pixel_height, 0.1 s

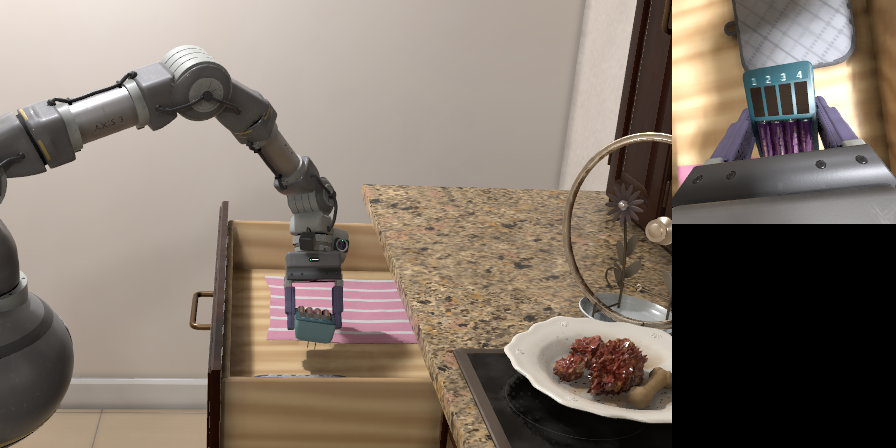R 4 712 1484, 8 86 -50, -99 3 -11, 71. Camera 785, 2 33 94, 100 -6 0

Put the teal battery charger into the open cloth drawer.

R313325066500500501491
